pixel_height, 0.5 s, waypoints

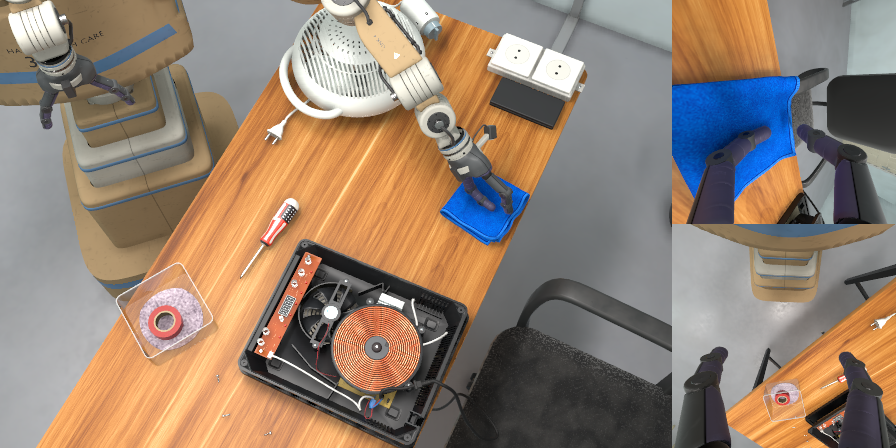R -487 1227 761, 0 100 0, 95 0 30, 126, tips 0 -74 146, 0 74 147. L 249 1450 665, 54 72 -44, 56 -70 -45, 29, tips 0 23 146, 0 -23 146. Camera 1488, -4 92 40, 100 4 0

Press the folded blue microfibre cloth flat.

R087110261 L495198079510511492501t500500500i500500500
